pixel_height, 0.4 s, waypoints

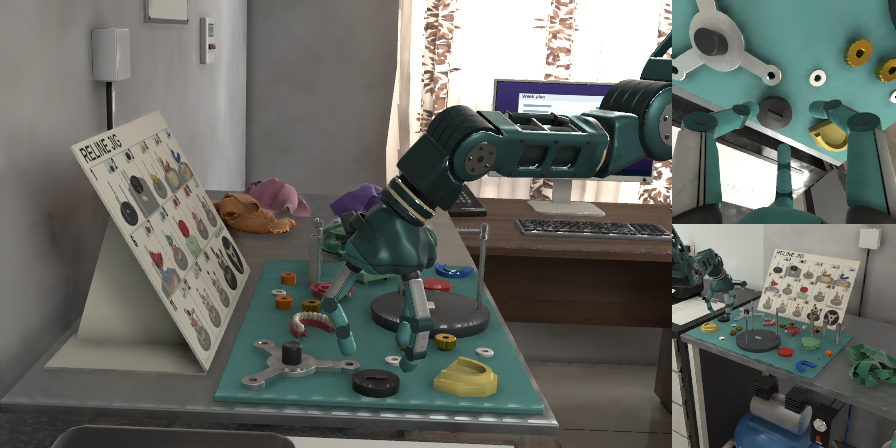R 69 343 882, 0 100 0, 100 0 -1, 68, tips 0 -42 152, 37 21 153, -36 21 153. Base. Camera 400, 1 23 97, 100 -3 0

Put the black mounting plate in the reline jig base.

R376367032500497500501t500499500i500500500m500500500
